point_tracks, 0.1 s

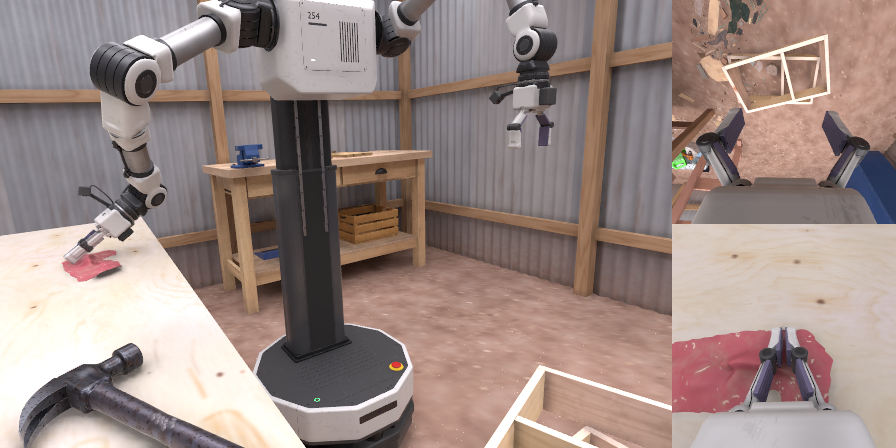R -597 73 917, -61 70 -36, -62 -14 77, 4. L 446 -176 928, 5 97 22, 86 -16 49, 96. Camera 1035, -6 -97 -22
0: (115.2, 218.2, 0.960)
1: (73.0, 256.1, 0.907)
2: (71.8, 254.0, 0.926)
10: (531.6, 92.0, 0.902)
11: (544.1, 144.9, 0.956)
12: (512.7, 148.2, 0.899)

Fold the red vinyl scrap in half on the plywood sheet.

0: (129.5, 218.3, 0.956)
1: (90.0, 257.4, 0.896)
2: (86.8, 255.3, 0.915)
